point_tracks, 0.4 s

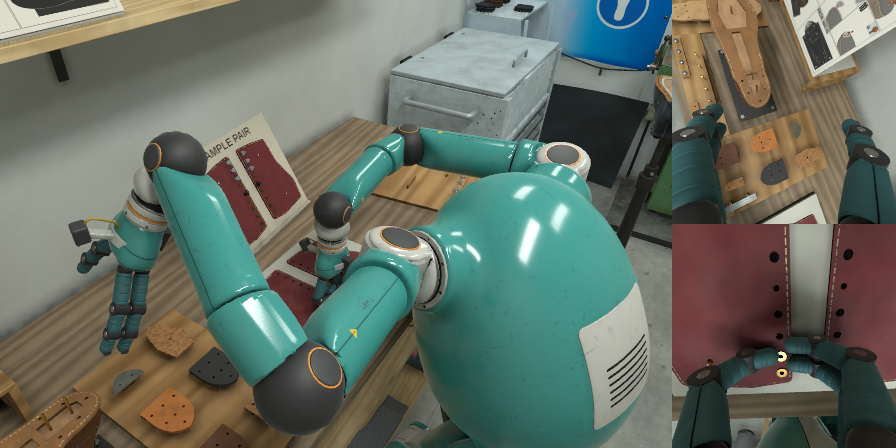R -8 163 1090, 0 81 58, 56 -48 67, 6, tips 0 -14 129, 12 8 130, -12 11 130. L -319 105 678, -55 77 33, -55 -63 55, 126, tips 0 75 145, 12 -74 147, -12 -74 147. Base. Camera 1611, 0 -81 -58
0: (331.3, 255.4, 1.020)
1: (328.0, 301.5, 1.081)
2: (334.7, 294.5, 1.099)
3: (0.000, -0.014, 0.129)
4: (0.012, 0.008, 0.130)
5: (-0.012, 0.011, 0.130)
10: (136.0, 233.2, 0.638)
11: (84.8, 264.4, 0.718)
12: (116.1, 341.6, 0.638)
13: (0.000, 0.075, 0.145)
14: (0.012, -0.074, 0.147)
15: (-0.012, -0.074, 0.147)
base: (0.000, 0.000, 0.000)

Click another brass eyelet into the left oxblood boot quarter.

0: (331.1, 255.4, 1.020)
1: (325.5, 304.1, 1.075)
2: (336.8, 292.3, 1.104)
3: (0.000, -0.023, 0.130)
4: (0.012, 0.017, 0.130)
5: (-0.012, 0.018, 0.130)
10: (136.0, 233.3, 0.638)
11: (84.7, 264.4, 0.718)
12: (116.1, 341.7, 0.638)
